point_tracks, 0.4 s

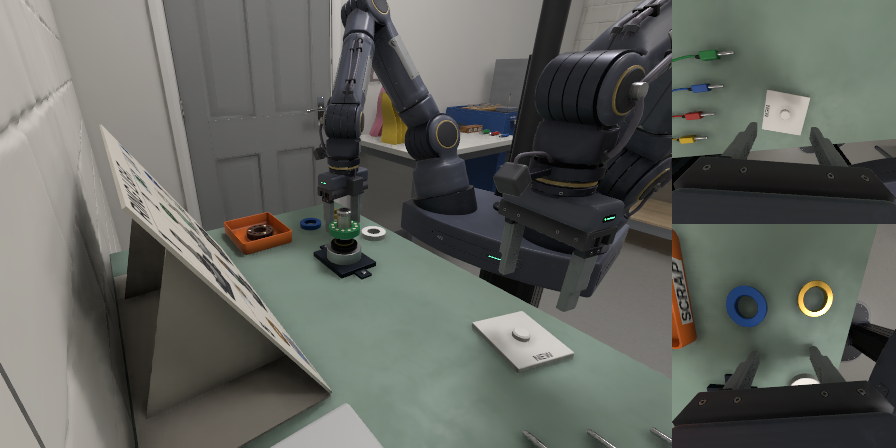R 17 -4 797, 1 91 41, 73 -28 62, 72. L 249 71 433, 1 91 41, -38 -37 85, 75. Base. Camera 1223, 0 -91 -41
0: (342.5, 170.4, 0.747)
1: (327.4, 227.1, 0.768)
2: (356.3, 215.9, 0.825)
10: (559.0, 187.8, 0.385)
11: (504.2, 261.9, 0.473)
12: (570.8, 301.0, 0.393)
base: (0.000, 0.000, 0.000)

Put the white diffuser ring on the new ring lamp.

0: (346.8, 159.6, 0.735)
1: (331.0, 217.5, 0.756)
2: (360.3, 207.1, 0.812)
10: (559.1, 187.8, 0.384)
11: (504.3, 261.9, 0.473)
12: (570.9, 301.1, 0.393)
